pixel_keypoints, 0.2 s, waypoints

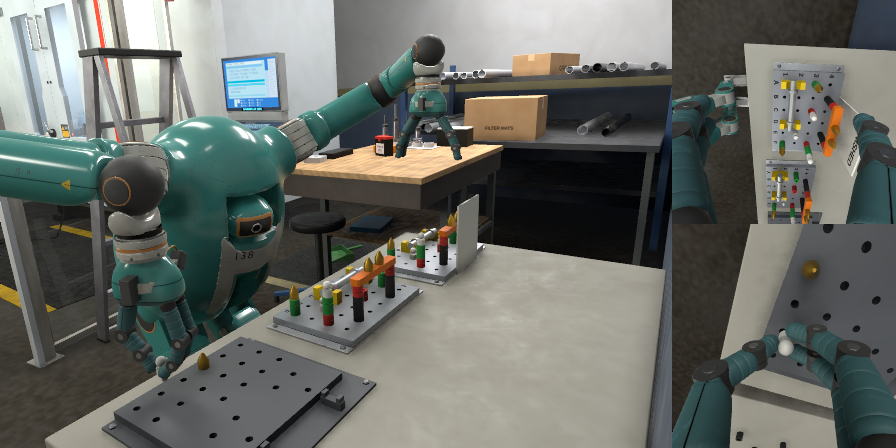R -230 180 631, 4 96 27, 98 1 -18, 6, tips 0 -13 145, 12 10 146, -12 11 147. L 224 -174 1173, 5 96 27, 81 12 -57, 126, tips 0 75 145, 12 -74 147, -12 -74 147. Base. Camera 390, -4 -96 -27

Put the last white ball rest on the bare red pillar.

R334535523338663518353662524t500507497i500496498m500495498 L590317500 B500500500
